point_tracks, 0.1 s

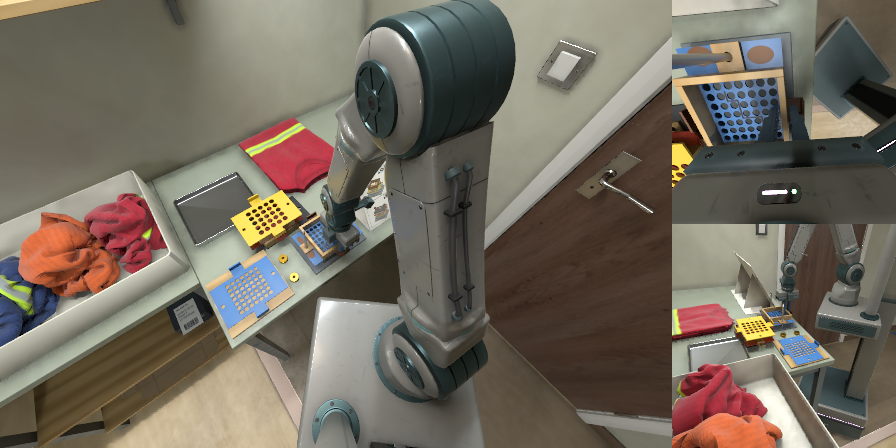R 9 61 734, 0 54 84, 62 66 -42, 16. Base. Head 6 57. Camera 703, 0 -54 -84
0: (338.6, 221.5, 0.633)
1: (334.3, 239.4, 0.742)
2: (342.0, 248.0, 0.727)
base: (0.000, 0.000, 0.000)
head: (0.099, 1.000)

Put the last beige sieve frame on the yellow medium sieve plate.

0: (338.5, 221.5, 0.633)
1: (336.0, 241.3, 0.739)
2: (340.2, 246.1, 0.730)
